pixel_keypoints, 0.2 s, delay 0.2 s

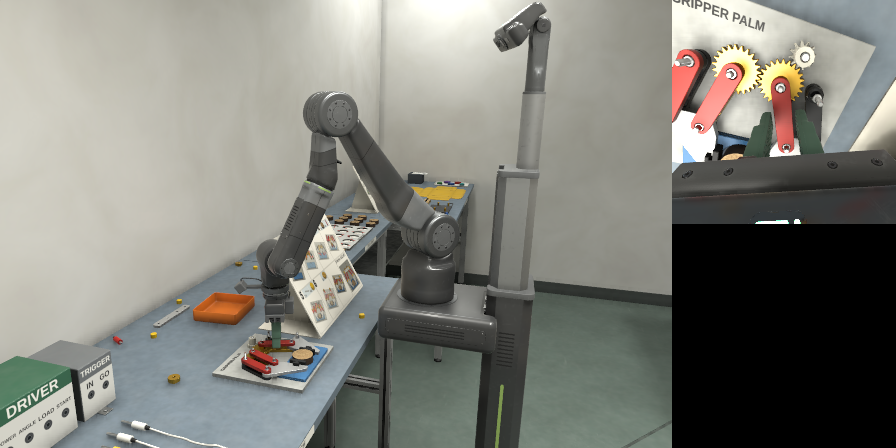R -152 297 1303, 0 97 24, -6 -24 97, 26. Base. Camera 644, 0 -97 -24

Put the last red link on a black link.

R435588494436661488438646500 B500500500
